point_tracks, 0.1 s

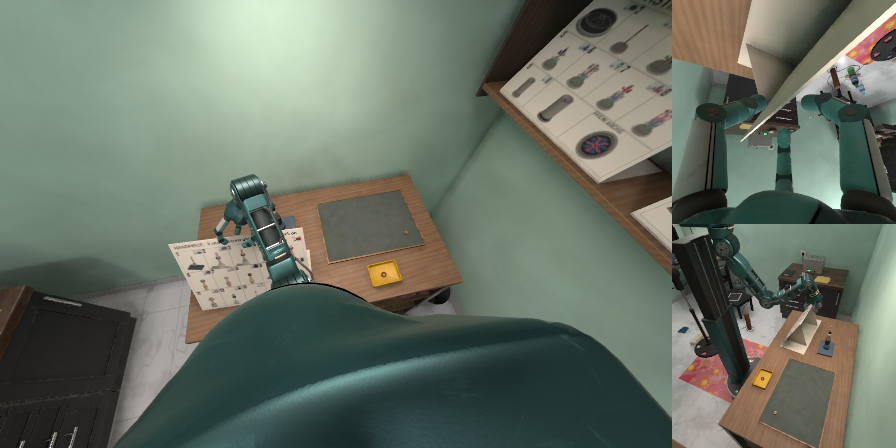R -315 45 707, -40 74 54, 19 65 -74, 48, tips 0 -32 153, 28 16 153, -28 16 152. Base. Camera 1719, 0 -52 -86
0: (242.0, 207.9, 0.642)
1: (236.6, 230.2, 0.732)
2: (233.7, 245.1, 0.682)
3: (0.000, -0.032, 0.153)
4: (0.028, 0.016, 0.153)
5: (-0.028, 0.016, 0.152)
base: (0.000, 0.000, 0.000)

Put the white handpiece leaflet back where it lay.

0: (238.0, 195.4, 0.624)
1: (233.7, 217.1, 0.724)
2: (229.1, 237.5, 0.654)
3: (0.000, -0.047, 0.153)
4: (0.041, 0.024, 0.153)
5: (-0.041, 0.024, 0.152)
